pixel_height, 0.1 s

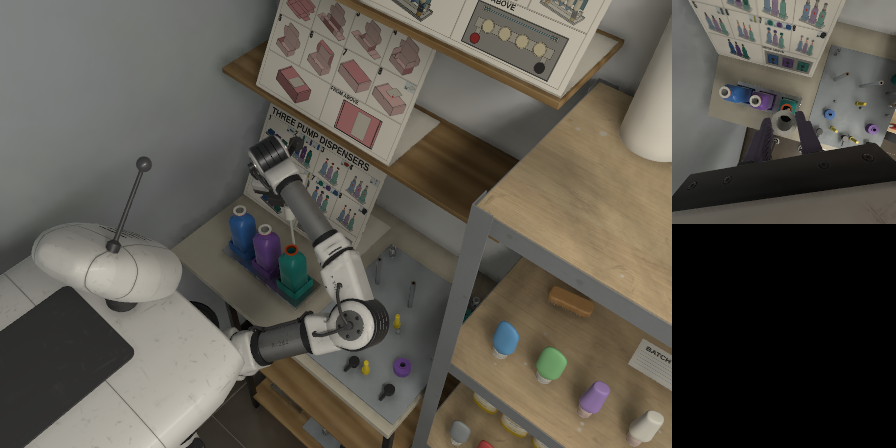R -115 1061 927, 8 95 31, 97 0 -25, 32. Base. Camera 1423, 0 78 63, 100 1 0

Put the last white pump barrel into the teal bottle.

R286204349498506501468 B500500500
